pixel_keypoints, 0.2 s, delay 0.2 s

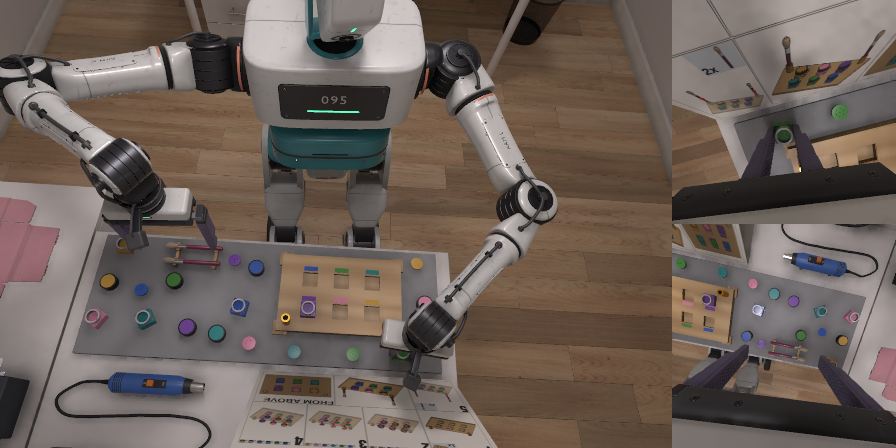R -305 34 823, -5 43 90, -100 -1 -5, 128. L 144 277 936, -5 43 90, -98 -17 3, 33. Base. Camera 989, 5 -43 -90

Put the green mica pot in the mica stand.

R319482500 L575655449553671455574676455 B500500500
